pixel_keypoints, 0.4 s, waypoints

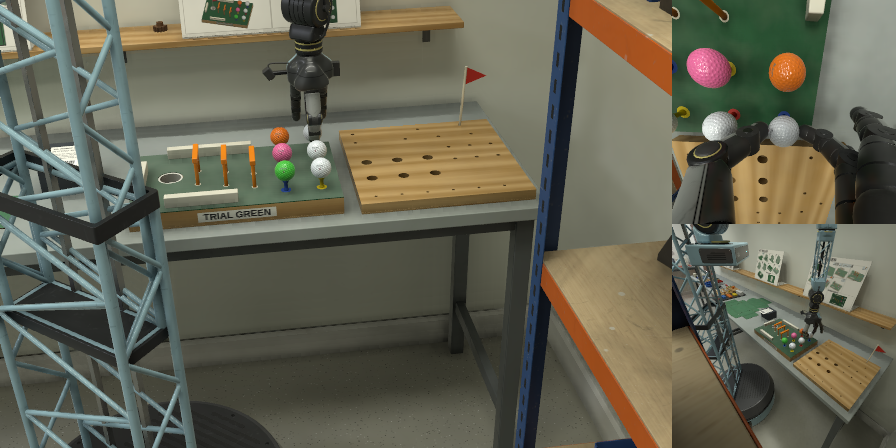R -52 -215 1903, 3 87 50, -12 -49 86, 38, tips 0 -32 175, 30 95 177, 0 29 177, -30 94 176. Base. Camera 832, -3 -87 -50

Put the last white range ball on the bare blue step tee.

R473283502477366500475350503t500499500i500500499m500501500r500500500 B500500500
